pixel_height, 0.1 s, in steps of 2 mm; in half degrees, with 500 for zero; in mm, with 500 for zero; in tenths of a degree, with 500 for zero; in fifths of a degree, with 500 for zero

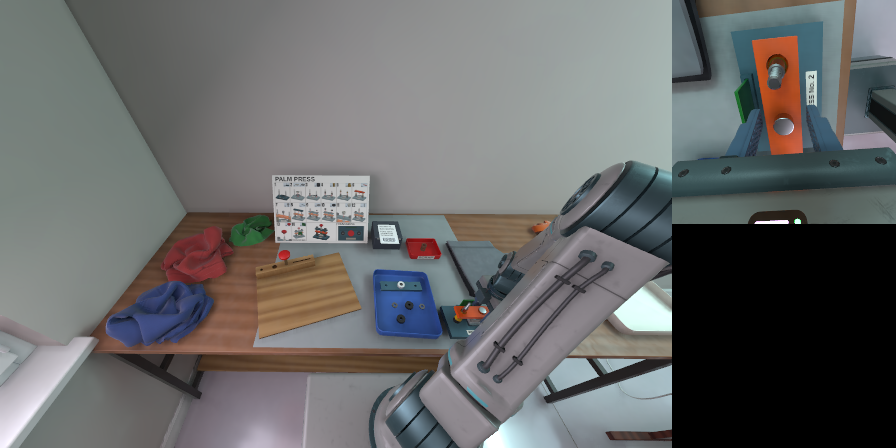R 454 675 336, 0 100 0, -2 0 -100, 48. Base. Head 0 42. Camera 1554, 0 67 74, 100 0 0

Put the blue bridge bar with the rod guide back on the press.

R482309448
